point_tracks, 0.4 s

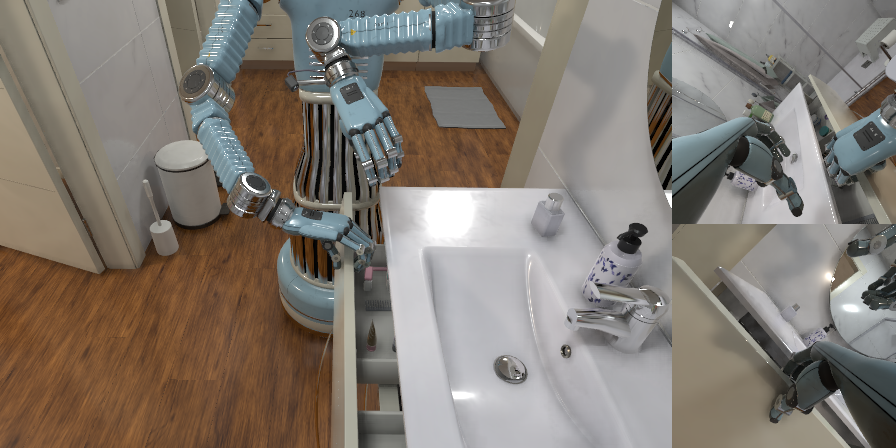R 24 77 903, 18 87 46, 98 -13 -15, 25, tips 16 66 128, 24 108 128, 6 109 128, -11 111 122, -28 114 106. L 60 -111 817, 24 69 68, -30 -62 73, 69, tips 17 -47 128, 25 -132 127, 7 -132 127, -12 -133 123, -28 -135 106. Camera 1404, 1 -77 -64
0: (336.3, 209.2, 0.848)
1: (336.0, 261.2, 0.906)
2: (357.4, 258.7, 0.899)
3: (0.016, 0.066, 0.128)
4: (0.024, 0.108, 0.128)
5: (0.006, 0.109, 0.128)
6: (-0.011, 0.111, 0.122)
7: (-0.028, 0.114, 0.106)
10: (353.2, 109.5, 0.736)
11: (358.9, 152.9, 0.850)
12: (375.4, 177.1, 0.785)
13: (0.017, -0.047, 0.128)
14: (0.025, -0.132, 0.127)
15: (0.007, -0.132, 0.127)
16: (-0.012, -0.133, 0.123)
17: (-0.028, -0.135, 0.106)

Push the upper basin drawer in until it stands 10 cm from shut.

0: (331.8, 189.1, 0.819)
1: (326.8, 244.9, 0.879)
2: (360.2, 240.8, 0.867)
3: (0.016, 0.056, 0.128)
4: (0.024, 0.121, 0.128)
5: (0.006, 0.122, 0.128)
6: (-0.011, 0.122, 0.122)
7: (-0.028, 0.125, 0.106)
10: (353.3, 109.5, 0.736)
11: (358.9, 152.8, 0.850)
12: (375.5, 177.1, 0.785)
13: (0.017, -0.046, 0.127)
16: (-0.012, -0.134, 0.123)
